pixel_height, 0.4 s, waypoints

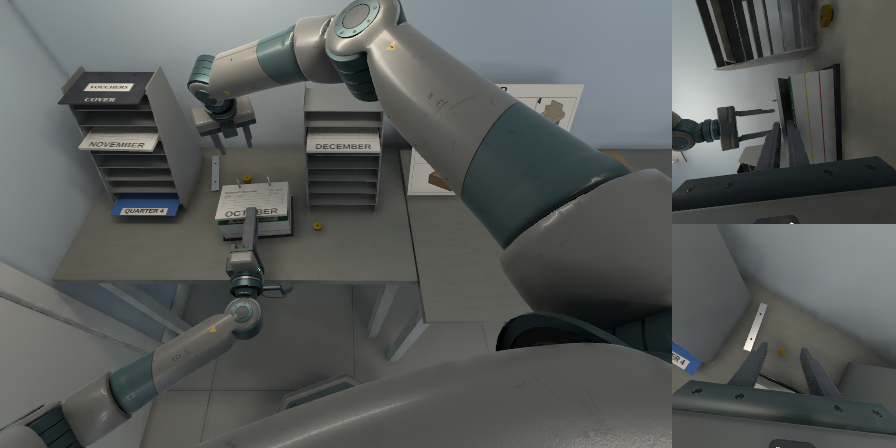R -271 572 641, -14 93 35, 93 -1 37, 61. L -207 622 446, -9 0 100, 0 100 0, 12. Base. Camera 715, 0 83 56, 100 0 0

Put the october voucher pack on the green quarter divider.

R235145142 L251219092500500500505 B500500500
